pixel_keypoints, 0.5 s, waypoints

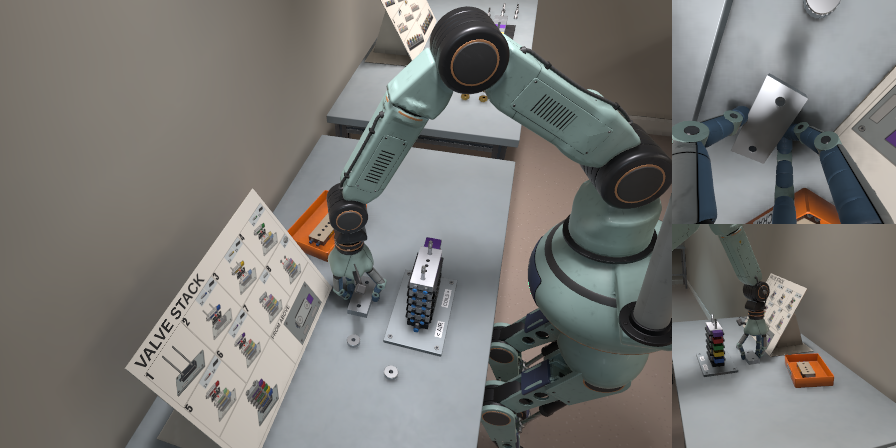R 38 151 1110, 7 72 69, -95 -17 27, 25, tips 0 -50 146, 5 3 146, -4 3 146. Base. Camera 887, -6 -73 -68

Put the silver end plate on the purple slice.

R513541495529600493502591497t500548481i459475446m542474444
